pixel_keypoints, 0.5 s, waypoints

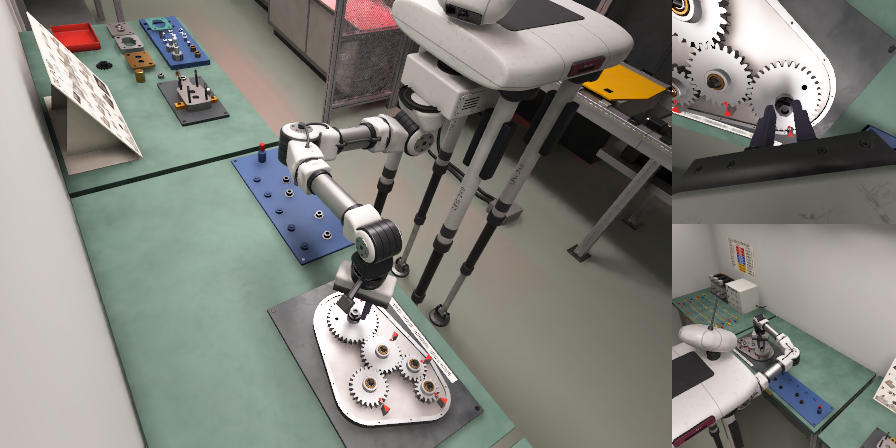R 43 181 895, -13 68 72, -94 -32 13, 24. Base. Camera 832, 13 -68 -72

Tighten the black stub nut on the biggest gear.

R530577501523629502514623499 B500500500
